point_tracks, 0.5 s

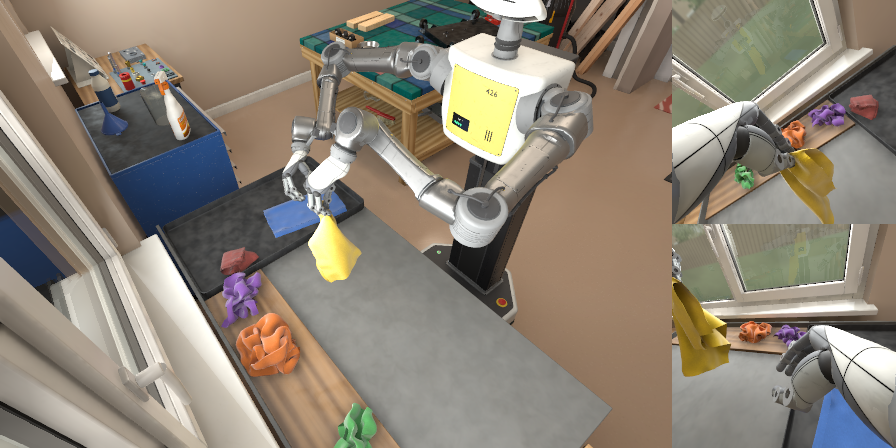R -98 -100 1305, 46 88 11, -80 47 -37, 23, tips 16 32 133, 24 71 135, 6 73 134, -11 73 131. L -34 -46 1025, 7 70 71, 80 -46 37, 0, tips 17 -42 135, 24 -56 136, 7 -57 136, -11 -51 131. Base. Camera 1061, -7 -69 -72
0: (288.7, 161.1, 1.292)
1: (311.1, 190.3, 1.313)
2: (300.3, 196.1, 1.297)
3: (0.016, 0.032, 0.133)
4: (0.024, 0.071, 0.135)
5: (0.006, 0.073, 0.134)
6: (-0.011, 0.073, 0.131)
10: (317.5, 169.1, 0.939)
11: (325.1, 203.8, 1.029)
12: (318.9, 207.1, 1.021)
13: (0.017, -0.042, 0.135)
14: (0.024, -0.056, 0.136)
15: (0.007, -0.057, 0.136)
16: (-0.011, -0.051, 0.131)
base: (0.000, 0.000, 0.000)

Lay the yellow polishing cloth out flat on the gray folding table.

0: (295.0, 174.1, 1.225)
1: (320.9, 203.1, 1.225)
2: (308.5, 209.8, 1.208)
3: (0.015, 0.029, 0.135)
4: (0.025, 0.072, 0.135)
5: (0.006, 0.073, 0.135)
10: (317.4, 169.2, 0.939)
11: (325.1, 203.8, 1.029)
12: (318.8, 207.2, 1.021)
13: (0.020, -0.065, 0.125)
14: (0.021, -0.042, 0.130)
15: (0.006, -0.049, 0.132)
16: (-0.011, -0.052, 0.132)
